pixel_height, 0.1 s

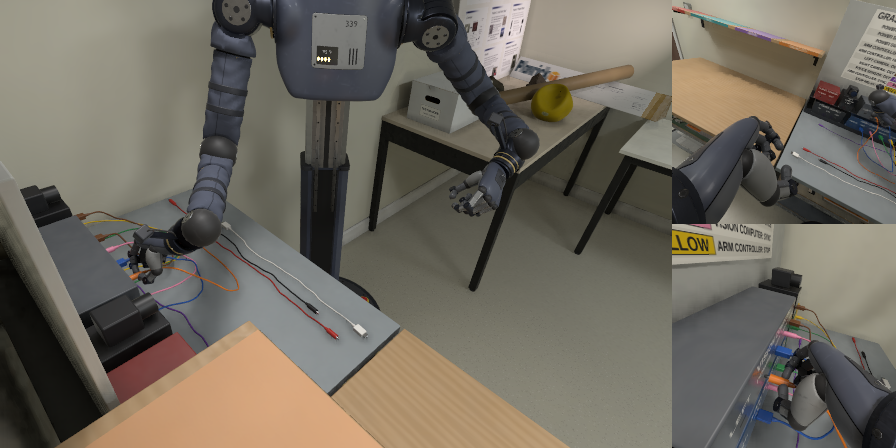R -389 632 632, -40 88 -27, -70 -10 71, 1, tips 17 34 106, 19 56 108, 7 44 67, -10 42 60, -21 40 55. L 291 492 773, -76 65 5, 8 1 100, 13, tips 17 -27 107, 17 -67 108, 6 -44 74, -10 -40 66, -21 -39 60. Base. Camera 786, 4 59 81, 100 -6 0

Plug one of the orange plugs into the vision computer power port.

R136277154500500500499t500502499i500498499m500500500r500500499l500500500 L449203294500500500501t500500500i500500500m500500500r500500500l500500500 B500500500
